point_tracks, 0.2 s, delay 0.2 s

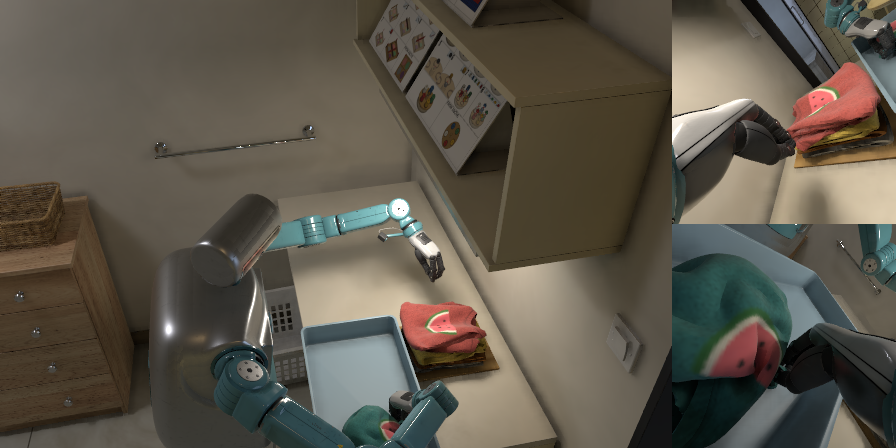R 169 514 1576, 3 80 60, -57 -48 67, 0, tips 16 41 123, 21 57 125, 4 56 124. L 288 157 1830, 24 91 35, -59 -15 79, 0, tips 15 -45 123, 21 -51 125, 4 -48 124. Base. Camera 1378, -3 -80 -60
0: (402.4, 393.3, 1.504)
1: (403.5, 425.8, 1.569)
2: (398.5, 420.3, 1.582)
3: (0.016, 0.041, 0.123)
4: (0.021, 0.057, 0.125)
5: (0.004, 0.056, 0.124)
10: (423.9, 239.7, 1.788)
11: (429.2, 275.0, 1.838)
12: (434.0, 276.5, 1.822)
13: (0.015, -0.045, 0.123)
14: (0.021, -0.051, 0.125)
15: (0.004, -0.048, 0.124)
base: (0.000, 0.000, 0.000)

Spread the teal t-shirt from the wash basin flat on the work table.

0: (403.3, 388.6, 1.494)
1: (403.7, 421.2, 1.560)
2: (398.8, 415.6, 1.574)
3: (0.017, 0.053, 0.117)
4: (0.020, 0.045, 0.121)
5: (0.004, 0.053, 0.123)
10: (423.0, 237.9, 1.788)
11: (428.8, 273.5, 1.836)
12: (433.6, 274.8, 1.820)
13: (0.017, -0.056, 0.119)
14: (0.020, -0.043, 0.121)
15: (0.005, -0.047, 0.123)
